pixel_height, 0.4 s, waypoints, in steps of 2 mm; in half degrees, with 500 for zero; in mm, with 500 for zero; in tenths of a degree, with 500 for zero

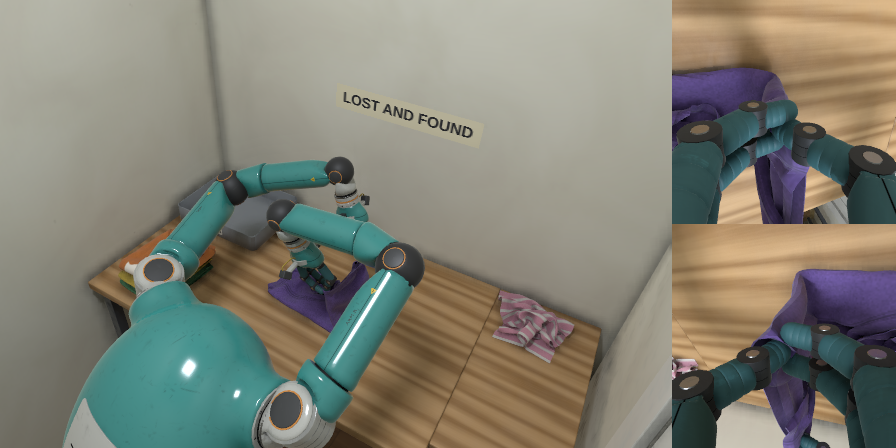R 8 918 893, 42 91 -3, -71 35 61, 0, tips 0 -4 141, 12 6 144, -12 5 144. L 104 919 1027, 30 93 -20, 76 -36 -54, 0, tips 0 1 141, 12 0 142, -12 -7 144. Base. Camera 1885, 2 63 78, 100 -4 0

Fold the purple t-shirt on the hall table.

R310280480498502492500t500521487i500483491m500483491 L347245480495501494500t500481488i500514492m500519491 B500500500
